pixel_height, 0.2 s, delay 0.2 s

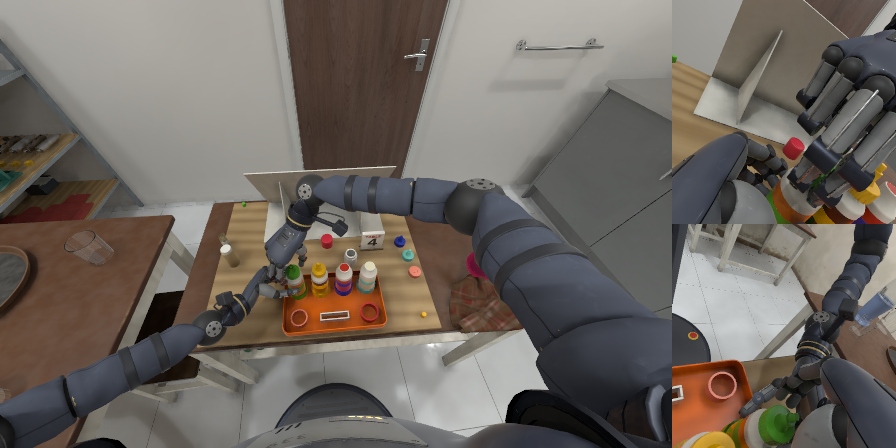R -112 556 304, 0 100 -1, -68 -1 -73, 47, tips 15 15 124, 24 77 125, 7 77 126, -10 40 66, -21 39 59. L -116 613 307, 92 35 19, 21 0 -98, 38, tips 15 -17 124, 21 -71 126, 4 -71 126, -12 -69 121, -28 -88 110. Base. Camera 700, 0 77 64, 100 0 0

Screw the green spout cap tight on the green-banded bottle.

R291270144500500499489t500505500i500496500m500493500r500500500l500500500 L293279087500500500485t500471492i500517495m500511497r501503500l500499500 B500500500
